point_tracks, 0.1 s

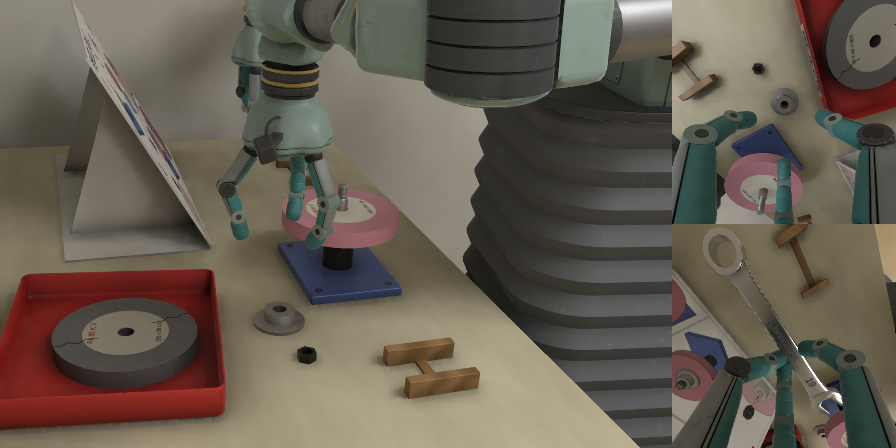R -114 -157 1269, -6 91 40, 75 31 -59, 9, tips 0 -5 145, 24 12 146, -5 3 145. L -58 0 914, -6 92 40, -94 8 -32, 74, tips 0 48 147, 37 -22 146, -39 -22 147. Base. Camera 493, 6 -91 -40
0: (262.5, 42.8, 1.221)
1: (254.0, 118.6, 1.278)
2: (267.4, 123.1, 1.260)
3: (0.000, -0.005, 0.145)
4: (0.024, 0.012, 0.146)
5: (-0.005, 0.003, 0.145)
10: (287.3, 118.4, 0.866)
11: (241.5, 226.3, 0.899)
12: (323.4, 219.9, 0.929)
13: (0.000, 0.048, 0.147)
14: (0.037, -0.022, 0.146)
15: (-0.039, -0.022, 0.147)
base: (0.000, 0.000, 0.000)

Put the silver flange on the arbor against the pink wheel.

0: (262.4, 42.4, 1.221)
1: (252.8, 117.9, 1.279)
2: (268.7, 123.2, 1.259)
3: (0.000, 0.015, 0.131)
4: (-0.005, -0.003, 0.128)
5: (0.022, -0.013, 0.122)
10: (284.7, 148.3, 0.877)
11: (245.8, 253.3, 0.912)
12: (314.4, 247.2, 0.937)
13: (0.000, 0.036, 0.147)
14: (0.034, -0.019, 0.146)
15: (-0.034, -0.019, 0.147)
